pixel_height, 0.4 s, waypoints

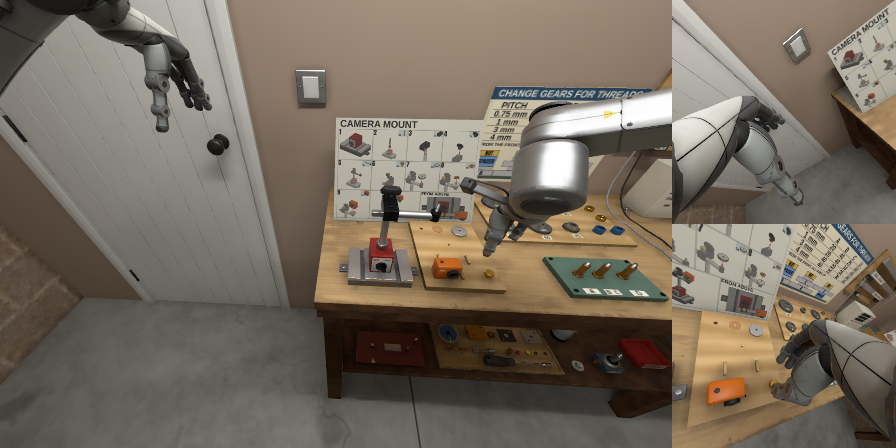R 326 370 378, -1 100 1, 64 0 77, 32, tips 15 27 134, 26 75 135, 7 75 135, -11 44 71. L -262 131 461, 0 100 0, -5 0 -100, 104, tips 9 10 133, 25 -112 135, 7 -113 135, -11 -113 131. Base. Camera 485, 0 64 77, 100 0 0

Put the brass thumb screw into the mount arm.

R493263049499516499500t500500500r500500499 L185111354500500500500
